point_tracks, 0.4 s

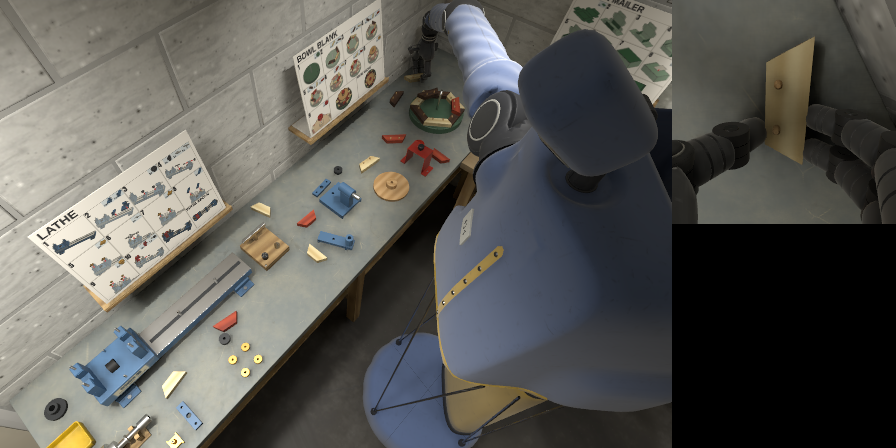R 391 -687 1894, 0 54 84, -22 -82 52, 28, tips 0 -25 176, 15 25 178, -15 26 178. Base. Camera 2106, 0 -54 -84
0: (424.8, 50.6, 1.793)
1: (421.7, 77.1, 1.882)
2: (418.2, 70.6, 1.907)
3: (0.000, -0.025, 0.176)
4: (0.015, 0.025, 0.178)
5: (-0.015, 0.026, 0.178)
base: (0.000, 0.000, 0.000)

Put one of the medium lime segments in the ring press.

0: (424.7, 50.4, 1.792)
1: (420.9, 75.8, 1.885)
2: (418.7, 71.6, 1.901)
3: (0.000, 0.001, 0.166)
4: (0.015, 0.004, 0.171)
5: (-0.015, 0.004, 0.171)
